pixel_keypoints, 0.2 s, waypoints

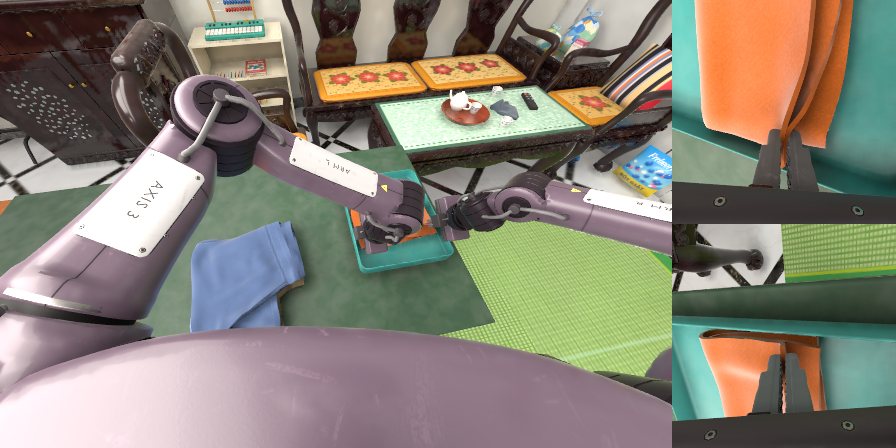R 288 -4 667, -8 10 99, 16 98 -9, 3. L 85 28 651, -7 12 99, 16 98 -11, 5. Base. Head 2 58. Camera 1375, 0 -53 -85

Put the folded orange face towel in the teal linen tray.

R620494496594490497596506498 L539511495529518498528510495 B500500500 E500500
